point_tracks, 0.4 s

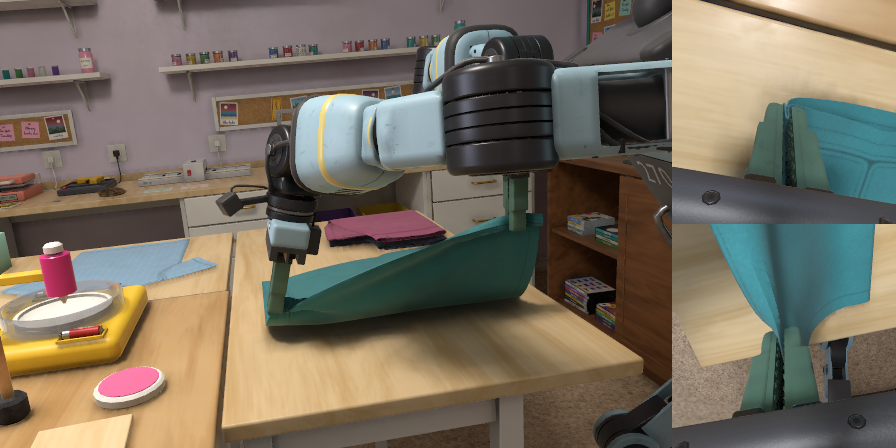R 246 -4 765, 7 97 23, -15 -22 96, 4. L -84 108 773, -17 97 19, -16 -22 96, 5. Base. Camera 1099, -9 -97 -23
0: (514.5, 131.8, 0.737)
1: (518.3, 221.7, 0.754)
2: (510.4, 218.0, 0.777)
10: (288.0, 217.3, 0.750)
11: (274.3, 298.1, 0.785)
12: (275.3, 304.3, 0.761)
base: (0.000, 0.000, 0.000)

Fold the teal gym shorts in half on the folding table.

0: (504.7, 113.9, 0.758)
1: (508.6, 201.8, 0.775)
2: (501.2, 198.7, 0.798)
10: (287.2, 210.3, 0.752)
11: (273.5, 291.2, 0.787)
12: (274.5, 297.2, 0.763)
